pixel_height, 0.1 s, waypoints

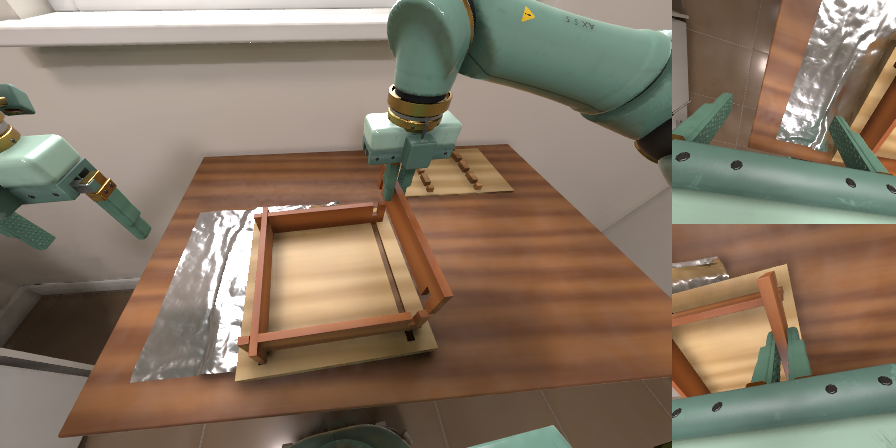R 95 248 277, 0 100 1, 99 0 14, 10. L -318 230 177, 0 100 0, 99 0 14, 110. Base. Head -10 50. Camera 376, 0 77 64, 100 0 0

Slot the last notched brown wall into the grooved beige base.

R387202118499500500490 L089232147500500499500 B500500500 E501500
